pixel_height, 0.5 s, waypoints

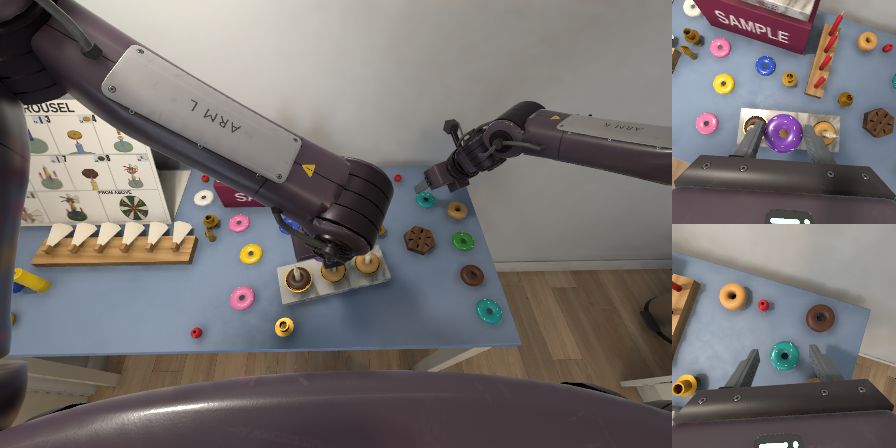R 248 569 503, -18 91 38, 91 0 41, 70. L -24 485 273, -12 91 40, 97 1 25, 56. Base. Head -2 56. Camera 633, 0 83 55, 100 0 0

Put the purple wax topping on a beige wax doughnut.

R431183065500500500500 L333245144500500500498 B500500500
